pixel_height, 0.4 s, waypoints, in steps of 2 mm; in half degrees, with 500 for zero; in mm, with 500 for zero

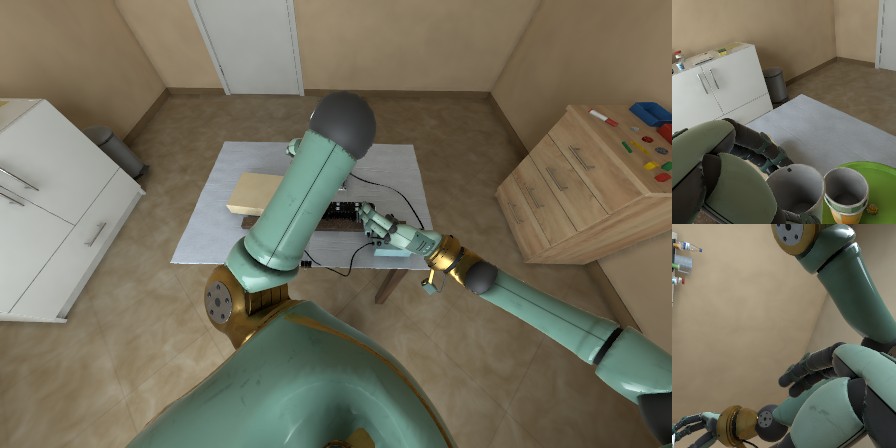R 79 355 244, -45 28 85, -75 -63 -19, 64, tips 12 1 105, 18 77 105, 3 78 106. L -82 433 501, 14 86 50, 96 0 -27, 40, tips 13 -13 105, 18 -65 106, 4 -66 105. Camera 1381, 0 85 53, 100 0 0

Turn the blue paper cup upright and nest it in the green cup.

R377214513500500500499t500499500i500500500m500500500 L306151473500500500498t500499500i500501499m500500500
